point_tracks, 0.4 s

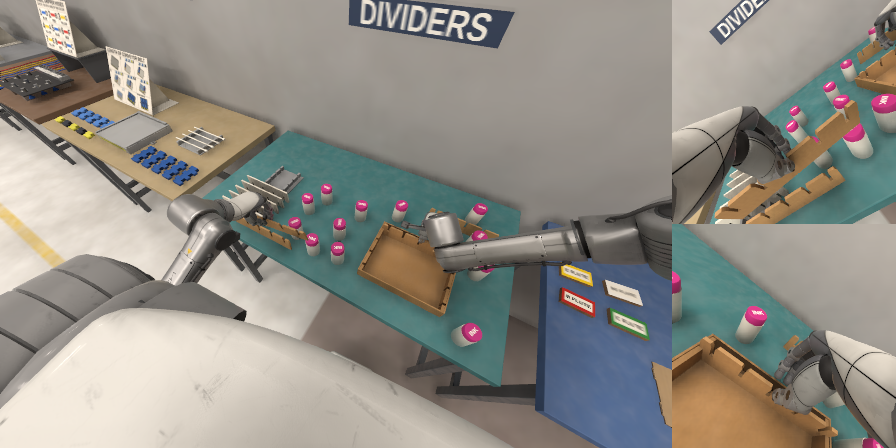R 301 44 778, 1 57 82, 46 -73 50, 14, tips 16 36 134, 26 67 136, 7 66 135, -11 44 71. L -223 -13 704, 11 43 90, -49 81 -33, 1, tips 17 -44 134, 24 -62 135, 6 -60 134, -11 -43 71. Base. Camera 736, 0 -59 -81
0: (433.6, 214.9, 0.680)
1: (420.2, 239.5, 0.770)
2: (422.8, 232.0, 0.787)
3: (0.016, 0.036, 0.134)
4: (0.026, 0.067, 0.136)
5: (0.007, 0.066, 0.135)
6: (-0.011, 0.044, 0.071)
10: (246.4, 199.1, 0.596)
11: (262.1, 221.6, 0.701)
12: (265.9, 216.3, 0.707)
13: (0.017, -0.044, 0.134)
14: (0.024, -0.062, 0.135)
15: (0.006, -0.060, 0.134)
16: (-0.011, -0.043, 0.071)
base: (0.000, 0.000, 0.000)

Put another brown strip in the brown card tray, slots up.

0: (453.5, 201.8, 0.659)
1: (437.0, 229.0, 0.748)
2: (439.6, 221.4, 0.766)
3: (0.016, 0.035, 0.134)
4: (0.026, 0.066, 0.136)
5: (0.007, 0.066, 0.136)
6: (-0.011, 0.043, 0.072)
10: (282.6, 196.9, 0.603)
11: (293.6, 218.7, 0.709)
12: (297.0, 213.6, 0.715)
13: (0.019, -0.054, 0.131)
14: (0.024, -0.056, 0.133)
15: (0.006, -0.055, 0.132)
